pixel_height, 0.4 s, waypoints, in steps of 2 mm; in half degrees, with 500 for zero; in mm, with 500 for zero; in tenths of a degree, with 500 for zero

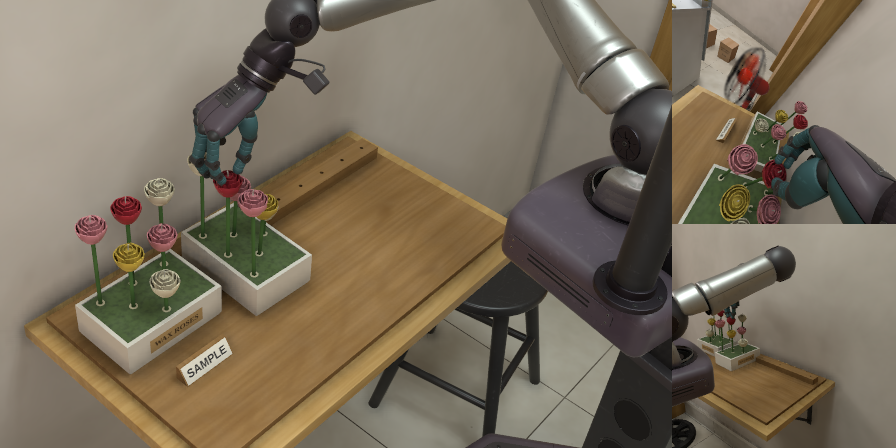R -97 832 1088, 0 100 0, -81 0 -59, 19, tips 15 30 124, 24 62 126, 6 65 125, -10 41 64, -22 39 58. Base. Camera 1848, 5 65 76, 100 -7 0

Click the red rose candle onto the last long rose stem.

R226167511500500500499t500501500m500500500r500500501l500500499
